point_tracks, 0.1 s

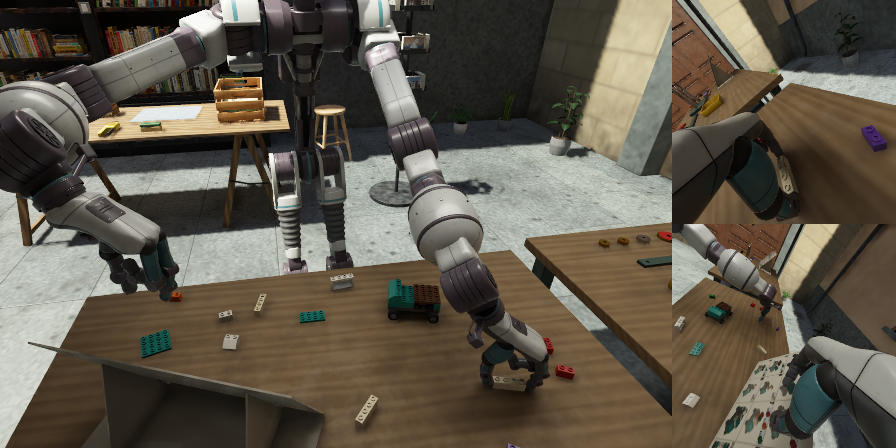R -300 100 624, 0 86 52, 96 13 -23, 26, tips 22 26 153, 22 90 155, 9 54 92. L 360 322 818, 0 86 52, -99 -6 11, 43, tips 21 -15 153, 21 -102 155, 9 -54 93. Base. Camera 723, -1 -86 -52
0: (124.1, 221.1, 0.562)
1: (133.0, 283.9, 0.629)
2: (157.9, 288.9, 0.618)
3: (0.022, 0.026, 0.153)
4: (0.022, 0.090, 0.155)
5: (0.009, 0.054, 0.092)
10: (522.9, 337.7, 0.756)
11: (493.2, 377.0, 0.822)
12: (524.7, 380.1, 0.815)
13: (0.021, -0.015, 0.153)
14: (0.021, -0.102, 0.155)
15: (0.009, -0.054, 0.093)
base: (0.000, 0.000, 0.000)

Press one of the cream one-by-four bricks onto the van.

0: (124.2, 221.1, 0.562)
1: (133.2, 284.0, 0.629)
2: (157.8, 288.9, 0.619)
10: (522.9, 337.7, 0.756)
11: (498.2, 377.5, 0.821)
12: (519.7, 379.6, 0.816)
13: (0.021, -0.023, 0.153)
14: (0.022, -0.094, 0.154)
